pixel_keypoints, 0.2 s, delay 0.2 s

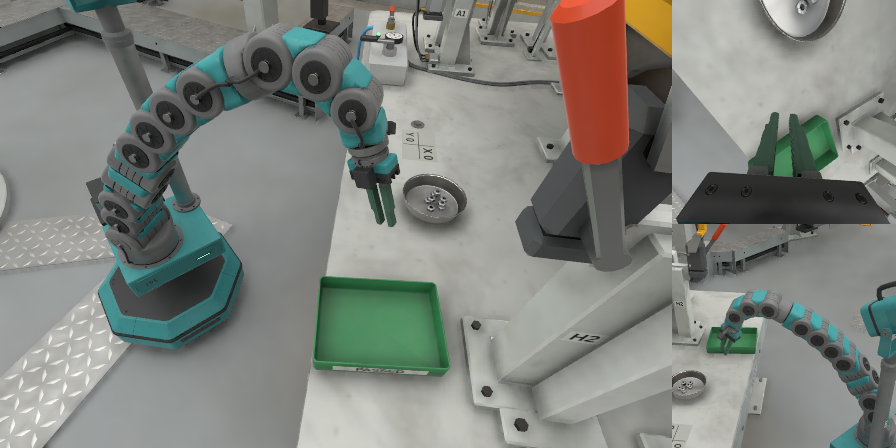R 98 -10 654, 27 76 59, 78 19 -60, 15. Camera 579, 4 -66 -75

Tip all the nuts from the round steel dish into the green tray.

R541385564545458565566457564
